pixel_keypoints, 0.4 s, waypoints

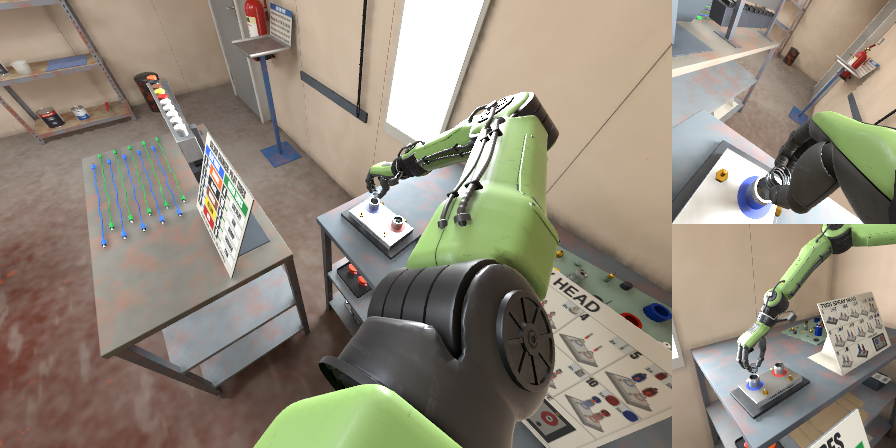R 136 -107 874, -3 61 79, -59 -64 48, 20, tips 15 30 124, 23 66 125, 6 64 125, -11 42 56. Base. Head -52 50. Camera 1553, 0 -64 -77

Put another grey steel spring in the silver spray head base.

R544416521541461522535454515t501509498i500497499m500496499r500500500 B500500501
